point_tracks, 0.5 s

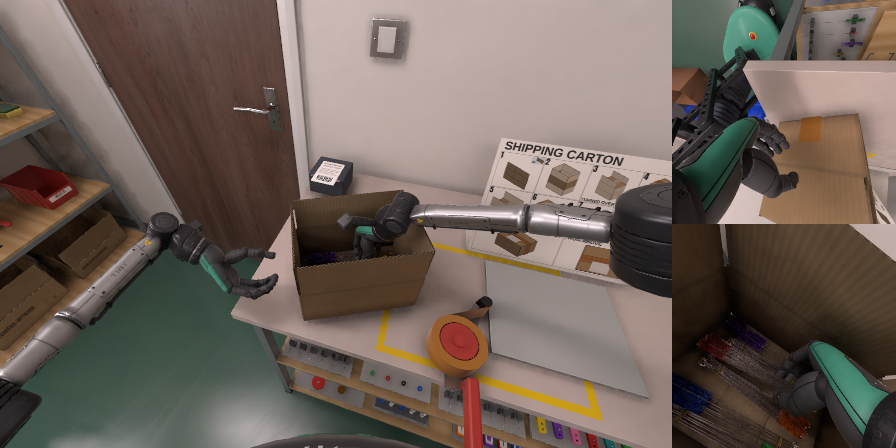R 66 95 702, -10 86 50, -23 -50 83, 15, tips 14 31 124, 21 61 125, 3 61 125, -13 60 121, -28 58 109. L -143 95 608, 99 -10 13, -6 -97 -23, 36, tips 15 -21 124, 21 -72 125, 4 -72 125, -12 -73 122, -28 -74 109. Base. Head 0 45. Camera 1433, 0 -69 -72
0: (368.4, 219.5, 0.642)
1: (363.1, 265.2, 0.688)
2: (359.0, 256.7, 0.716)
3: (0.014, 0.031, 0.124)
4: (0.021, 0.061, 0.125)
5: (0.003, 0.061, 0.125)
6: (-0.013, 0.060, 0.121)
7: (-0.028, 0.058, 0.109)
10: (212.2, 273.0, 0.592)
11: (268.1, 254.3, 0.601)
12: (271.1, 278.4, 0.614)
13: (0.015, -0.021, 0.124)
14: (0.021, -0.072, 0.125)
15: (0.004, -0.072, 0.125)
16: (-0.012, -0.073, 0.122)
17: (-0.028, -0.074, 0.109)
base: (0.000, 0.000, 0.000)
head: (0.000, 0.786)

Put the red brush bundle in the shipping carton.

0: (366.7, 221.7, 0.638)
1: (361.6, 265.7, 0.690)
2: (359.3, 260.5, 0.707)
3: (0.015, 0.049, 0.118)
4: (0.021, 0.051, 0.122)
5: (0.003, 0.058, 0.124)
6: (-0.012, 0.061, 0.122)
7: (-0.028, 0.057, 0.109)
10: (212.0, 272.9, 0.592)
11: (268.0, 254.3, 0.602)
12: (270.9, 278.2, 0.614)
